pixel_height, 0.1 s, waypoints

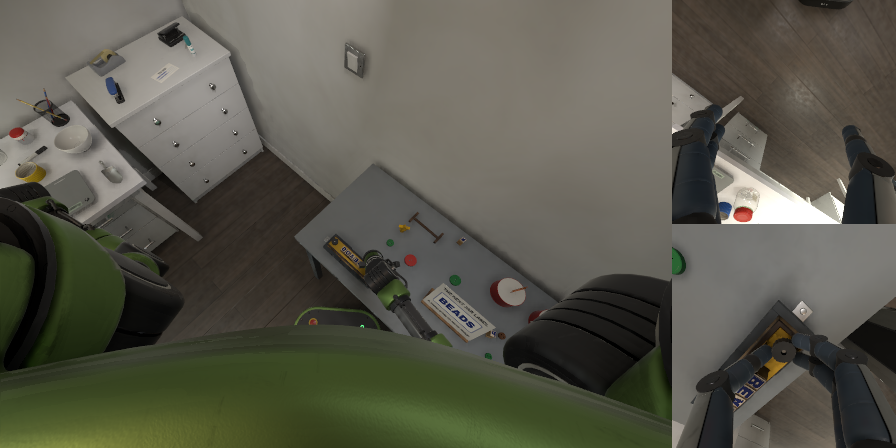R 123 962 215, 1 100 -2, 8 -2 -100, 20, tips 0 -21 146, 12 17 147, -12 16 147. L -720 767 216, 0 100 0, -8 0 -100, 126, tips 0 75 145, 12 -74 147, -12 -74 147. Base. Camera 1029, 0 92 39, 100 0 0

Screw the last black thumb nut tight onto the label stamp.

R369271067501496501482t500510495i500493497m500494497 L091257262500500500500 B500500501
